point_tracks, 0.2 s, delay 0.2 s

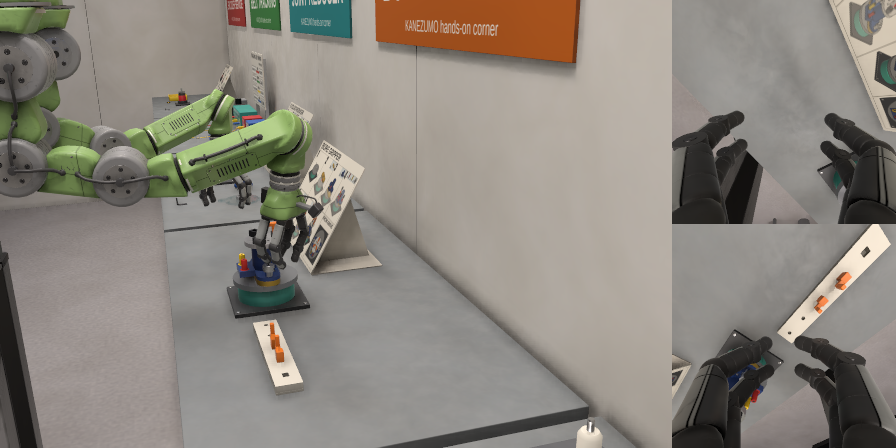R -109 65 1375, -7 92 38, -56 28 -78, 24, tips 18 -20 146, 18 20 147, -18 20 147, -18 -20 147. L -296 -63 1855, 4 95 30, 93 7 -35, 90, tips 18 53 147, 18 -53 147, -18 -52 147, -18 53 147. Base. Camera 645, -3 -95 -30
0: (283.0, 199.6, 1.330)
1: (287.2, 252.2, 1.392)
2: (273.6, 259.0, 1.358)
3: (0.018, -0.020, 0.146)
4: (0.018, 0.020, 0.147)
5: (-0.018, 0.020, 0.147)
6: (-0.018, -0.020, 0.147)
10: (221.9, 156.1, 1.820)
11: (243.7, 200.9, 1.836)
12: (208.1, 198.5, 1.874)
13: (0.018, 0.053, 0.147)
14: (0.018, -0.053, 0.147)
15: (-0.018, -0.052, 0.147)
16: (-0.018, 0.053, 0.147)
base: (0.000, 0.000, 0.000)

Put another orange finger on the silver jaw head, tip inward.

0: (279.0, 224.2, 1.268)
1: (289.1, 279.9, 1.323)
2: (270.3, 285.8, 1.298)
3: (0.019, -0.019, 0.147)
4: (0.018, 0.019, 0.147)
10: (221.9, 156.1, 1.820)
11: (243.8, 200.9, 1.836)
12: (208.0, 198.5, 1.874)
15: (-0.018, -0.053, 0.147)
16: (-0.018, 0.054, 0.147)
